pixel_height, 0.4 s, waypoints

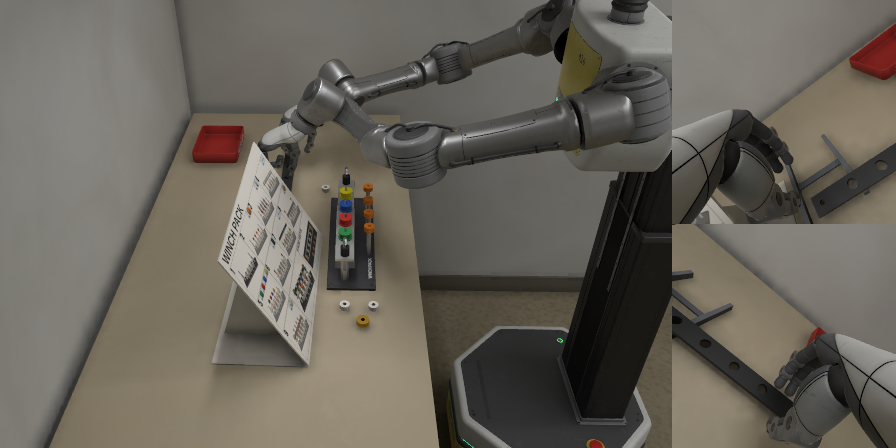R -109 922 1609, 0 100 0, -100 0 -6, 33, tips 15 26 134, 26 76 135, 7 75 135, -11 43 71. L -141 845 1361, -1 100 0, 100 1 -3, 32, tips 15 -27 134, 25 -76 135, 7 -74 135, -11 -43 71. Base. Camera 988, 0 59 81, 100 0 0

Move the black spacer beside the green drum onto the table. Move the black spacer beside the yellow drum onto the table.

R309148096500487500494t500506499i500497500m500498500r500501500 L284146232499508499492t500499500i500502500m500502500r500500500 B500500500
